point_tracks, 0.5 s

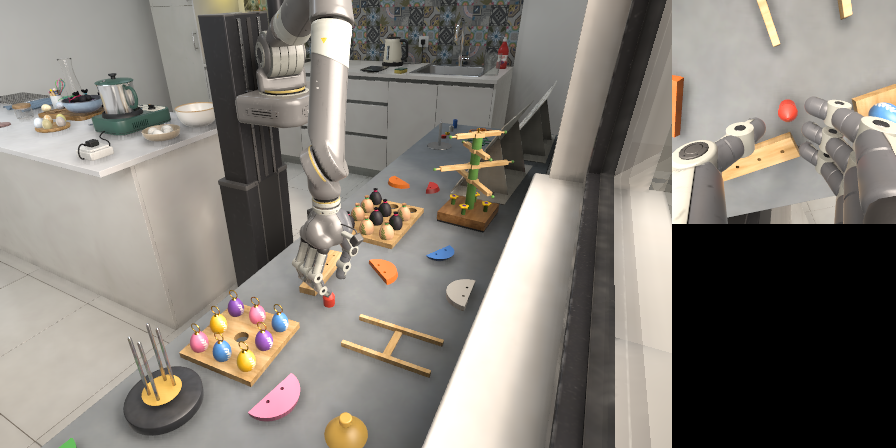R -15 122 980, 3 88 48, -77 33 -54, 41, tips 0 -33 176, 30 31 178, 0 31 178, -30 31 178. Base. Camera 1451, -3 -88 -48
0: (326.6, 230.6, 0.922)
1: (338.7, 270.5, 0.996)
2: (318.1, 280.9, 0.963)
3: (0.000, -0.033, 0.176)
4: (0.030, 0.031, 0.178)
5: (0.000, 0.031, 0.178)
6: (-0.030, 0.031, 0.178)
base: (0.000, 0.000, 0.000)

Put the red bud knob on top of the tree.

0: (325.2, 233.2, 0.922)
1: (337.6, 273.0, 0.996)
2: (317.1, 283.6, 0.962)
